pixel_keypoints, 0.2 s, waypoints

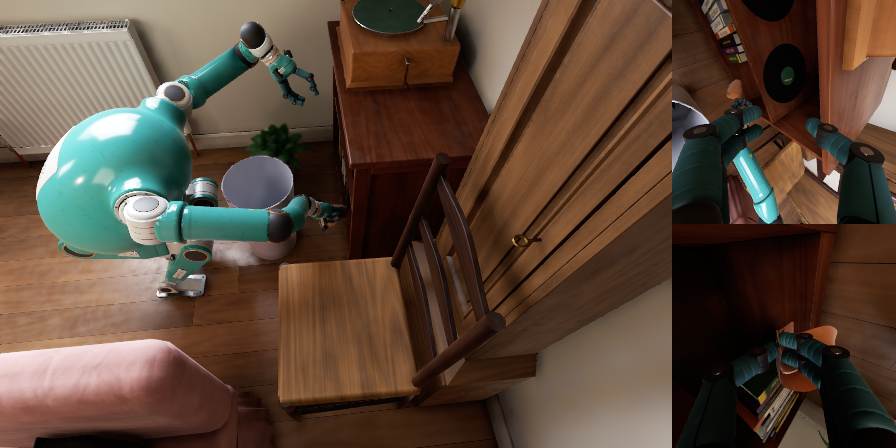R 4 -31 1504, 54 17 82, -80 39 45, 0, tips 0 -13 143, 12 2 144, -12 4 145. L -93 -415 1196, 63 55 55, 74 -19 -65, 48, tips 0 33 145, 12 -32 146, -12 -31 146. Camera 1502, 0 -55 -84

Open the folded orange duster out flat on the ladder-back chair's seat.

R479475483498483484494486484t500517491i500487494m500485492 L444264500479300497462315502t500500500i500500500m500500500
